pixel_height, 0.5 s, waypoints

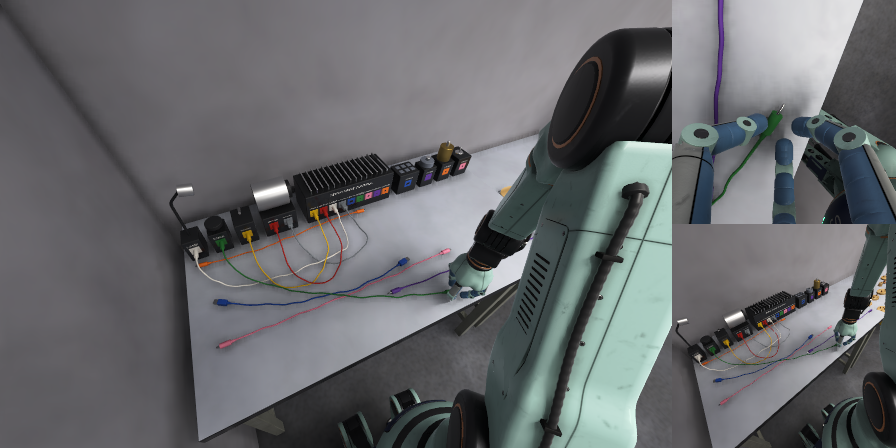R 328 650 334, 1 100 0, 14 0 -99, 22, tips 0 -26 146, 15 8 147, -12 7 147. Base. Camera 681, 0 75 67, 100 0 0

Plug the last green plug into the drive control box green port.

R455291029500501500495t500500501i495498500m501500500 B500500500
